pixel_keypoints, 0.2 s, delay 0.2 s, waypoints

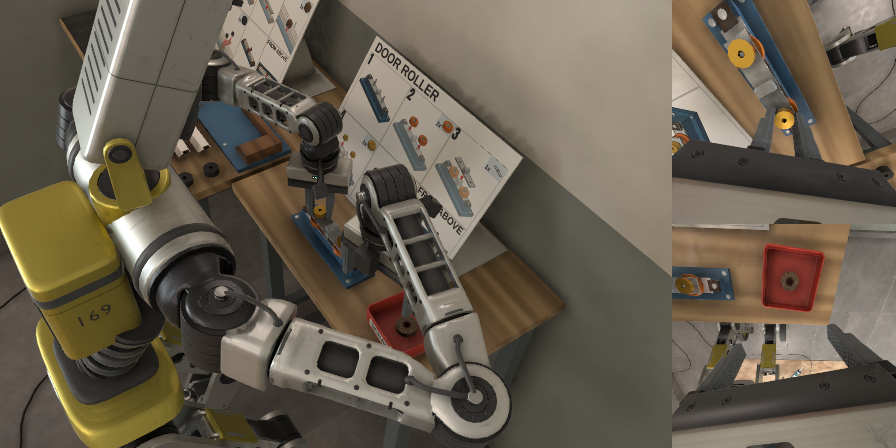R 65 96 1001, -2 67 74, 73 52 -45, 110. L -30 -28 1240, -1 67 74, -98 -15 12, 24. Base. Camera 970, 1 -67 -74

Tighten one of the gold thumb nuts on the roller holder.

R546515501 L483408500476469506490484495 B500500501
